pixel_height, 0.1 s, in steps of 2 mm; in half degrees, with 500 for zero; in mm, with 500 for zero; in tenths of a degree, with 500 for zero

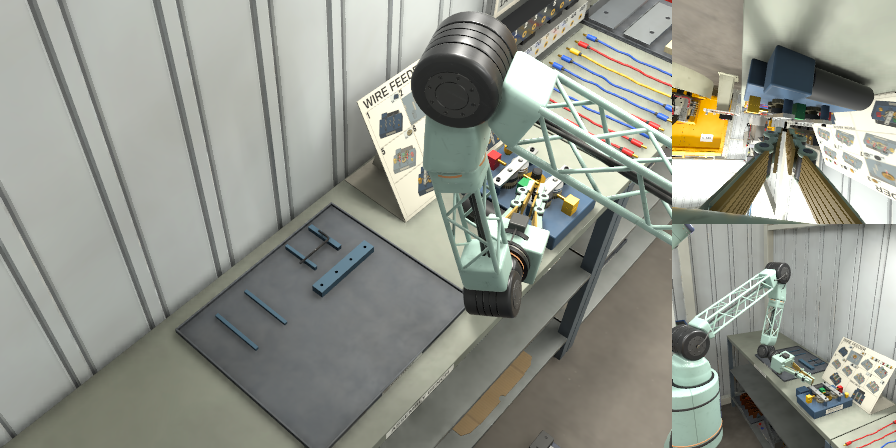R 382 1196 1105, 40 21 89, -91 0 41, 8. Base. Camera 2099, -2 76 65, 100 3 0

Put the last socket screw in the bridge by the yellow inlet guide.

R533193451500500500492 B500500500
